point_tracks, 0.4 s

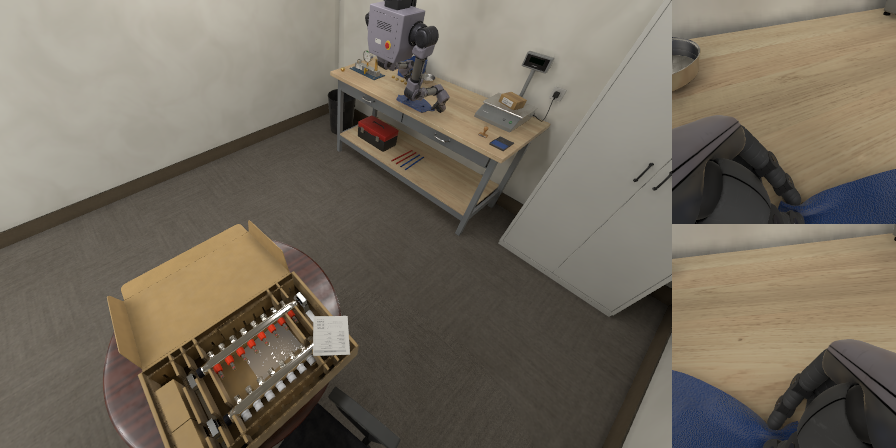R 779 -920 2367, -44 15 89, 87 -16 46, 1, tips 15 34 124, 21 57 125, 5 44 74, -11 40 66, -27 38 60. L 674 -1129 2547, 9 96 26, -85 21 -49, 0, tips 16 -37 124, 21 -56 126, 5 -44 75, -11 -40 67, -27 -38 60. Base. Camera 1338, 1 -66 -75
0: (444.1, 100.0, 2.261)
1: (431.7, 107.8, 2.363)
2: (433.6, 107.9, 2.372)
3: (0.015, 0.034, 0.124)
4: (0.021, 0.057, 0.125)
5: (0.005, 0.044, 0.074)
6: (-0.011, 0.040, 0.066)
7: (-0.027, 0.038, 0.060)
10: (413.1, 76.4, 2.516)
11: (412.6, 91.6, 2.542)
12: (414.2, 91.6, 2.552)
13: (0.016, -0.037, 0.124)
14: (0.021, -0.056, 0.126)
15: (0.005, -0.044, 0.075)
16: (-0.011, -0.040, 0.067)
17: (-0.027, -0.038, 0.060)
base: (0.000, 0.000, 0.000)

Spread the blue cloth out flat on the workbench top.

0: (443.5, 100.3, 2.262)
1: (430.9, 108.2, 2.361)
2: (432.7, 108.3, 2.371)
3: (0.014, 0.041, 0.124)
4: (0.020, 0.049, 0.125)
7: (-0.027, 0.038, 0.059)
10: (412.7, 76.9, 2.515)
11: (411.9, 92.1, 2.541)
12: (413.6, 92.2, 2.551)
13: (0.015, -0.045, 0.124)
14: (0.020, -0.047, 0.124)
15: (0.005, -0.043, 0.075)
